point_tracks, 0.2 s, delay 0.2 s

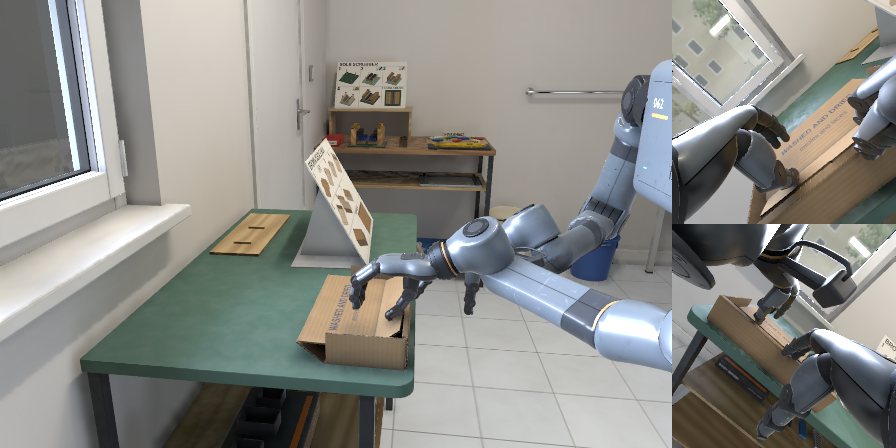R 202 144 1023, -36 88 30, -93 -35 -8, 96, tips 17 -13 122, 28 99 125, 6 107 124, -18 107 120. L 73 144 941, -40 85 34, 88 46 -13, 42, tips 17 -19 123, 26 -78 125, 6 -78 125, -15 -78 121. Base. Camera 489, -1 -96 -29
0: (466.4, 243.1, 0.987)
1: (467.0, 307.3, 1.028)
2: (412.0, 287.2, 1.018)
3: (0.017, -0.013, 0.122)
4: (0.028, 0.099, 0.125)
5: (0.006, 0.107, 0.124)
6: (-0.018, 0.107, 0.120)
10: (406.1, 247.6, 0.900)
11: (391.5, 312.6, 0.937)
12: (360.5, 295.7, 0.945)
13: (0.017, -0.019, 0.123)
14: (0.026, -0.078, 0.125)
15: (0.006, -0.078, 0.125)
16: (-0.015, -0.078, 0.121)
base: (0.000, 0.000, 0.000)

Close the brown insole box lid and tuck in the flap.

0: (459.4, 252.2, 0.996)
1: (463.6, 313.7, 1.038)
2: (412.6, 299.7, 1.033)
4: (0.028, 0.097, 0.126)
5: (0.006, 0.086, 0.126)
10: (403.8, 249.1, 0.902)
11: (391.9, 315.1, 0.938)
12: (356.5, 296.1, 0.947)
13: (0.018, -0.010, 0.124)
16: (-0.016, -0.078, 0.121)
